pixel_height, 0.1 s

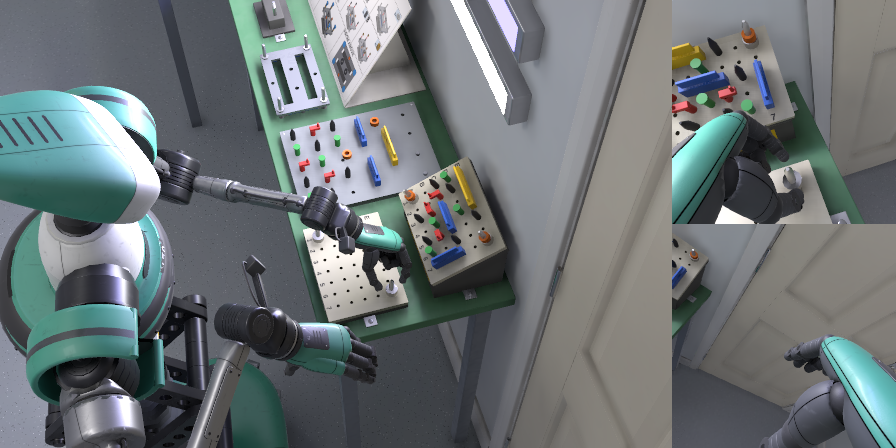R -70 1311 603, 0 100 0, 99 0 14, 96, tips 15 -12 123, 21 106 124, 4 106 125, -13 107 122, -28 104 102. L 34 1602 908, 13 91 -39, -95 0 -31, 20, tips 15 -23 124, 15 -71 126, 6 -44 70, -10 -41 62, -22 -40 56. Base. Camera 1652, -4 84 55, 100 4 0

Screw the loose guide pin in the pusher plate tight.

R328363340t500500500 L388275073526471512503t500503500i499496500m500500502r500500502l500500501
